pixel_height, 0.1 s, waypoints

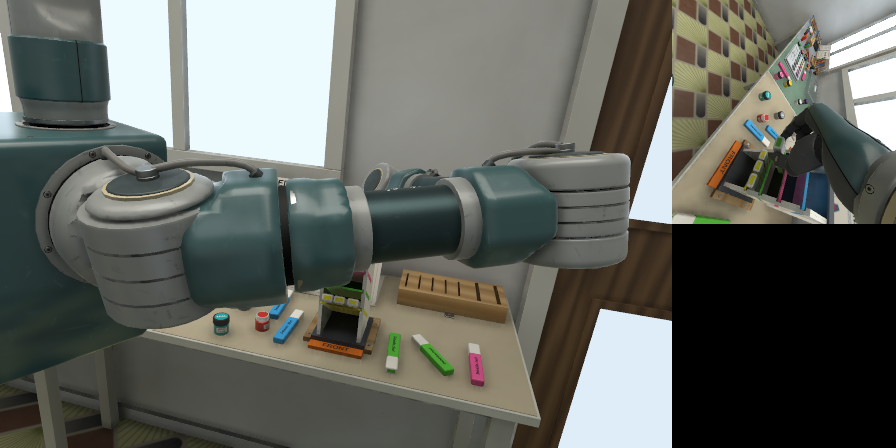R 8 344 753, 8 92 39, -97 -2 23, 10, tips 16 29 124, 15 63 125, 6 45 63, -10 42 56, -22 42 51. Base. Camera 542, 3 32 95, 100 -8 0

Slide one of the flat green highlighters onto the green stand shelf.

R325273183501500501490t501516495i503485495m500500500r500500500l500500500 B500500500
